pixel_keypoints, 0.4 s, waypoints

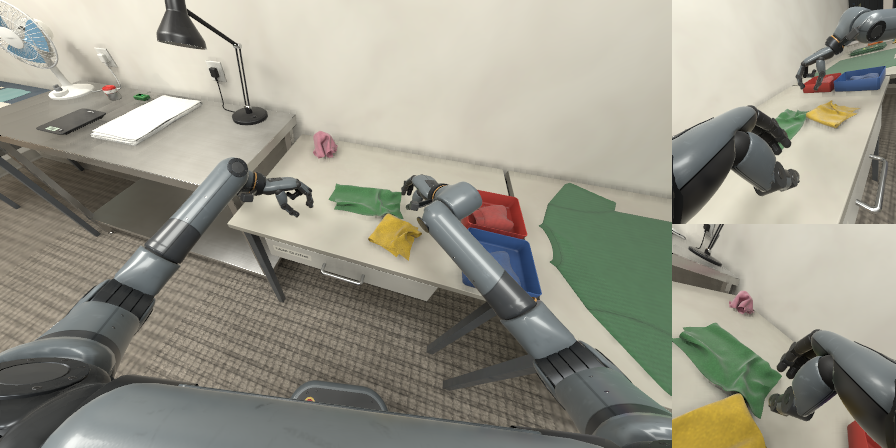R 231 -80 728, -15 36 92, -2 -93 36, 33, tips 17 22 123, 26 71 125, 6 72 125, -13 40 67. L -105 -50 705, 43 68 60, -77 62 -16, 33, tips 17 -22 124, 26 -72 125, 6 -71 125, -13 -41 67. Base. Head 6 50. Camera 1422, 0 -64 -77

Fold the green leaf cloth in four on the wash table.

R584430536568467535566451528t500505500i500494500m500494500r500500501 L460420543475467555484454557t500494500i500504499m500502499r500500499 B500500500
